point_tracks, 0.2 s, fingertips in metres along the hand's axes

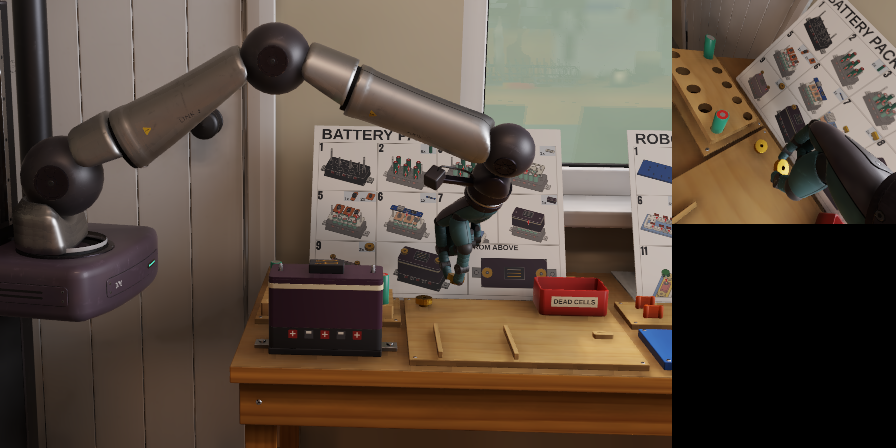R 180 76 1574, -2 98 22, -39 -21 90, 10, tips 16 28 124, 16 60 125, 6 45 63, -10 43 56, -22 42 51. Base. Camera 475, 1 -98 -22
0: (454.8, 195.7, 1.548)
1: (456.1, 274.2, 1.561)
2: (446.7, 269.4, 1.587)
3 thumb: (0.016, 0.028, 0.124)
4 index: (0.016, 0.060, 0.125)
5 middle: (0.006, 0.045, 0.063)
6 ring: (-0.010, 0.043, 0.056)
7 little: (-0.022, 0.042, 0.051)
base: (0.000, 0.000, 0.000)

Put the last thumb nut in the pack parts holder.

0: (459.8, 215.1, 1.568)
1: (460.0, 291.6, 1.586)
2: (454.2, 288.1, 1.604)
3 thumb: (0.016, 0.040, 0.121)
4 index: (0.017, 0.047, 0.121)
